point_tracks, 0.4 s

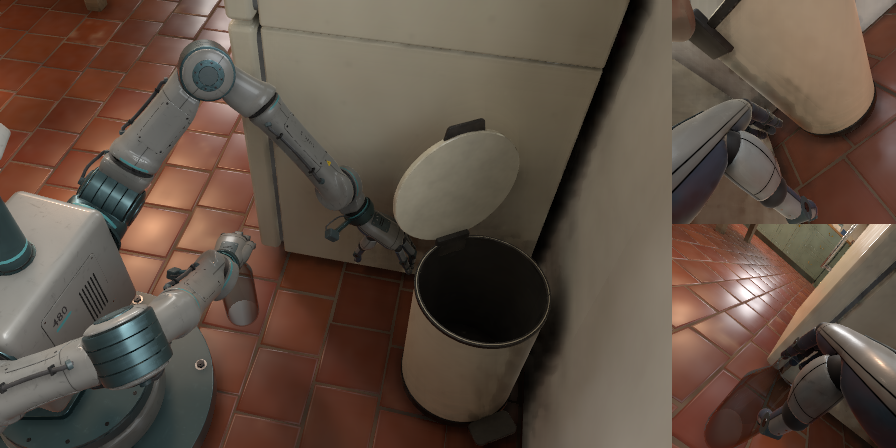R -229 87 1344, -3 46 89, 13 -88 46, 69, tips 15 5 122, 21 89 123, 4 90 123, -12 90 120, -28 90 104. L 104 85 1341, 1 65 76, -96 -20 18, 93, tips 15 10 122, 21 -103 119, 4 -105 123, -13 -106 119, -28 -102 98. Camera 1284, 0 -65 -76
0: (222.2, 238.9, 1.238)
1: (225.0, 281.9, 1.324)
2: (233.7, 244.5, 1.365)
3: (0.015, 0.005, 0.122)
4: (0.021, 0.089, 0.123)
5: (0.004, 0.090, 0.123)
6: (-0.012, 0.090, 0.120)
7: (-0.028, 0.090, 0.104)
10: (386.0, 226.4, 1.250)
11: (357.6, 256.6, 1.351)
12: (408.7, 267.5, 1.331)
13: (0.015, 0.010, 0.122)
14: (0.021, -0.103, 0.119)
15: (0.004, -0.105, 0.123)
16: (-0.013, -0.106, 0.119)
17: (-0.028, -0.102, 0.098)

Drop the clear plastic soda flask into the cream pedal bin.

0: (222.0, 238.7, 1.238)
1: (226.4, 275.4, 1.331)
2: (232.2, 250.3, 1.358)
3: (0.015, 0.017, 0.122)
4: (0.021, 0.072, 0.123)
5: (0.004, 0.069, 0.123)
6: (-0.012, 0.071, 0.120)
7: (-0.027, 0.076, 0.107)
